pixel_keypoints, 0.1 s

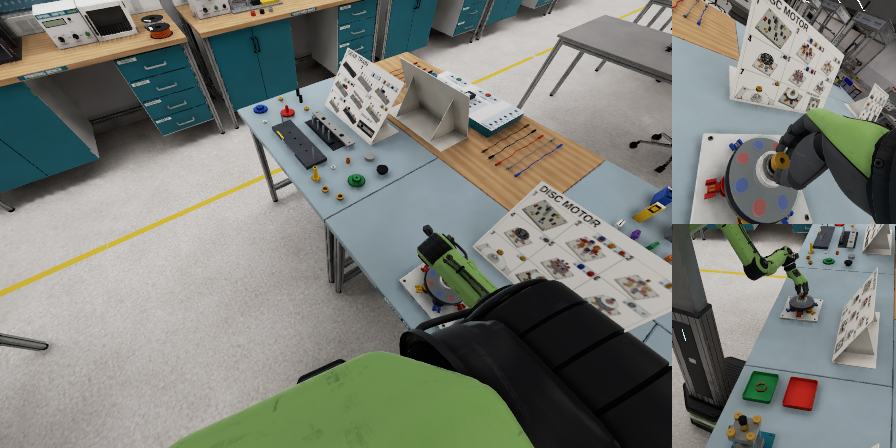R 352 161 776, 4 56 83, 100 2 -7, 22, tips 12 27 125, 24 65 126, 6 64 125, -10 43 56. Base. Head -22 56. Camera 840, 0 -56 -83

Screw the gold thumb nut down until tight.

R629550502606576502623577501t501496500i499503500m500503500r500500500 B500500500 E499500
